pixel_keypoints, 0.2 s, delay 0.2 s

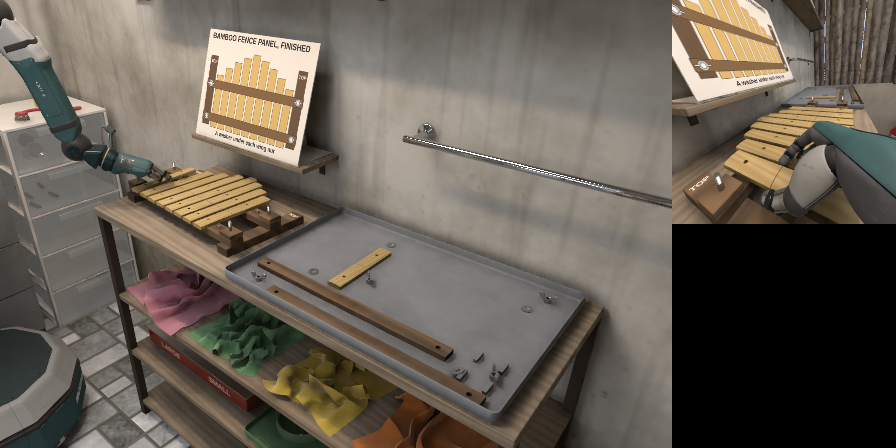R -501 -134 1541, 46 31 83, 82 19 -53, 26, tips 15 17 125, 16 70 125, 6 45 63. Base. Camera 650, 0 -89 -46

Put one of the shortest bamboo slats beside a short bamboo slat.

R291391491318416493331419490t500500500i498507501m500499502 B500500500
